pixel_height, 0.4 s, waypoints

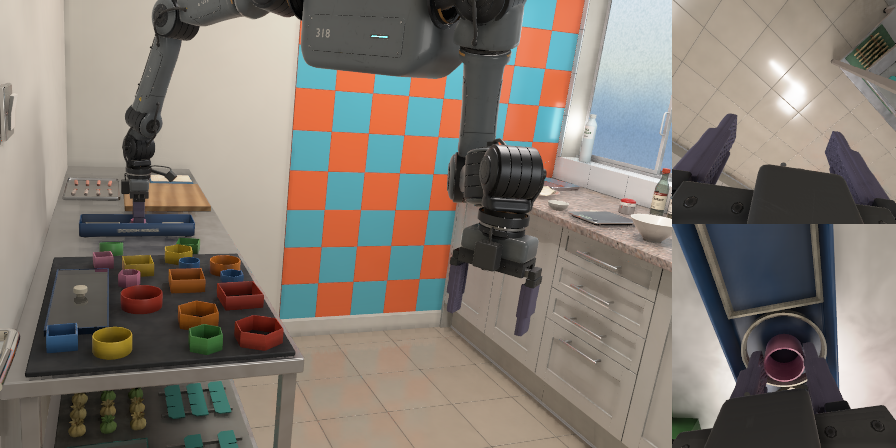R -514 488 1678, 0 100 0, -33 0 94, 40. L 250 335 826, 0 100 0, -79 0 61, 94. Base. Camera 524, 2 26 97, 100 -9 0

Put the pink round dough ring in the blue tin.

R137219036501499500511 L487312190 B500500500
